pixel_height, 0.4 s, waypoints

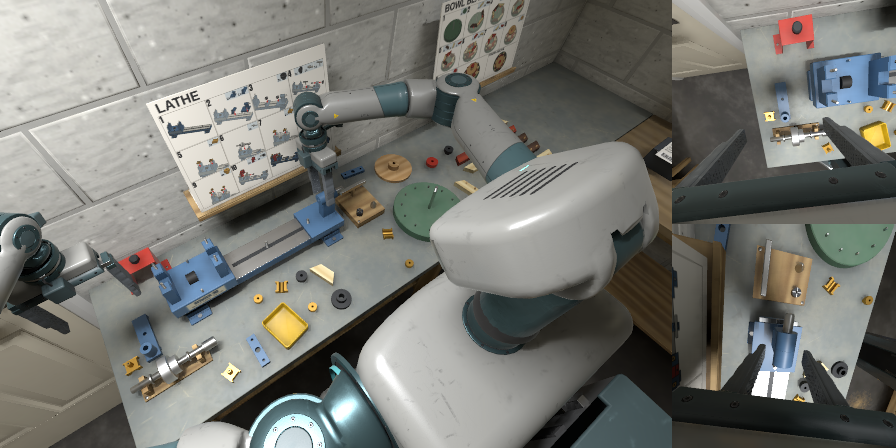R -26 765 643, 12 98 -15, 56 -19 -81, 61. L -468 678 268, 0 100 0, 82 0 57, 128. Base. Camera 926, 1 82 58, 100 -1 0

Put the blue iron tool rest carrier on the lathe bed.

R320182204 L099306248 B500500500
